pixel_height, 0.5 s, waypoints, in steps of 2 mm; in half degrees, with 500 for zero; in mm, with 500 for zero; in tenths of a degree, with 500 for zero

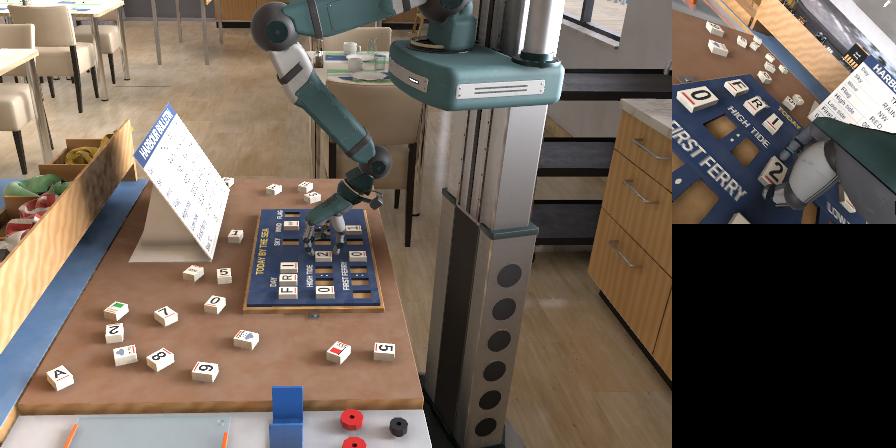R -19 700 1297, -1 100 -2, -99 -1 -12, 26, tips 14 18 124, 15 74 126, 6 44 66. Base. Camera 1540, 1 44 90, 100 -2 0

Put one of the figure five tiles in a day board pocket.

R335247443508449505507t501496500i500506500m500500507 B500500500
